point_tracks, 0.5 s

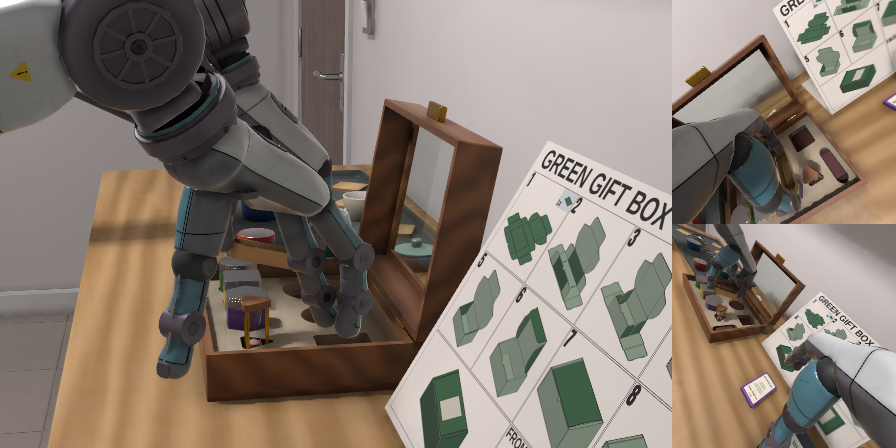R -55 77 715, -2 97 25, 74 -16 65, 119, tips 21 -14 152, 30 130 154, 6 130 155. L -73 20 1062, -22 95 22, -96 -17 -20, 48, tips 21 -12 153, 21 -103 155, 8 -56 78. Base. Camera 423, 1 -97 -26
0: (257.8, 166.2, 0.685)
1: (177.1, 352.6, 0.670)
2: (330.3, 308.7, 0.760)
3: (0.021, -0.014, 0.152)
4: (0.030, 0.130, 0.154)
5: (0.006, 0.130, 0.155)
10: (290.5, 133.7, 1.035)
11: (236.1, 236.6, 1.055)
12: (297.7, 247.4, 1.069)
13: (0.021, -0.012, 0.153)
14: (0.021, -0.103, 0.155)
15: (0.008, -0.056, 0.078)
base: (0.000, 0.000, 0.000)

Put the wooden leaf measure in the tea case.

0: (257.4, 167.7, 0.685)
1: (176.7, 354.0, 0.670)
2: (329.9, 309.8, 0.760)
3: (0.021, -0.013, 0.152)
10: (289.6, 181.4, 0.973)
11: (237.7, 290.8, 0.993)
12: (288.5, 299.4, 1.005)
13: (0.021, -0.019, 0.153)
14: (0.022, -0.096, 0.155)
